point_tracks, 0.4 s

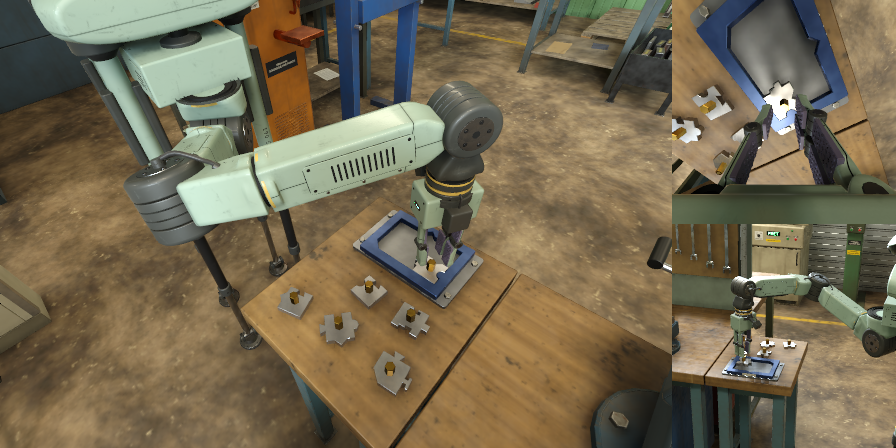R 165 48 575, 7 69 72, 97 -22 12, 28. Base. Camera 523, -7 -69 -72
0: (443.8, 198.5, 0.489)
1: (419.2, 254.9, 0.572)
2: (446.0, 248.2, 0.578)
base: (0.000, 0.000, 0.000)

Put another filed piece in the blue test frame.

0: (431.1, 197.3, 0.483)
1: (406.2, 254.8, 0.566)
2: (437.2, 247.5, 0.572)
